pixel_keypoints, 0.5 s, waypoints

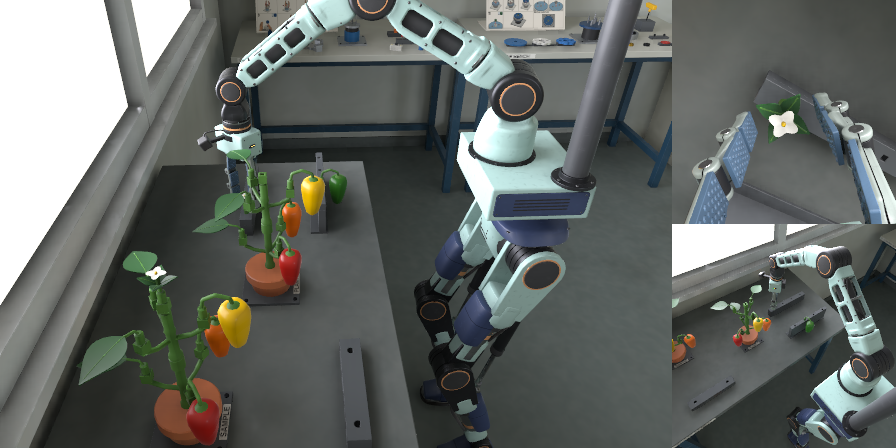R -226 -70 1348, 0 82 57, -75 -38 55, 58. Base. Camera 821, 0 -82 -58

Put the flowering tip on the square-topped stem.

R404392500415462506402451494 B500500500
